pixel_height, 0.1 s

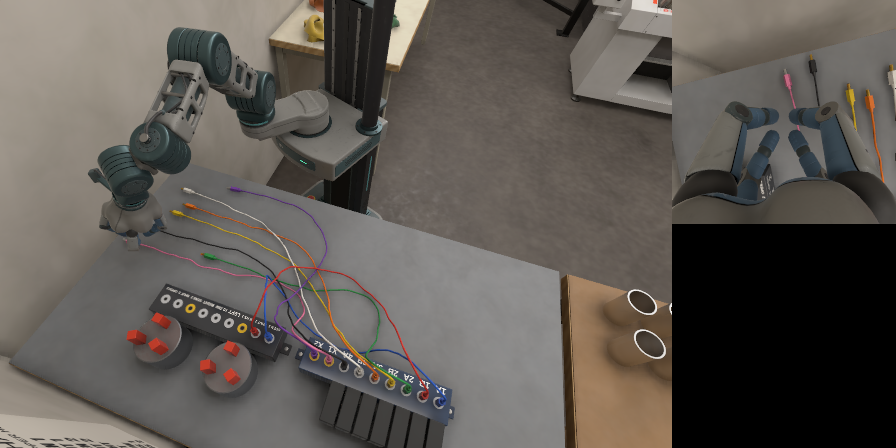R -473 681 433, -40 91 9, 90 37 24, 26, tips 0 -23 158, 22 0 158, 0 22 158, -23 0 157. Base. Camera 806, 2 83 56, 100 -2 0

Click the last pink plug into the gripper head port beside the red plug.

R122226104519483519501i500500500m500501500r500500500 B500500500
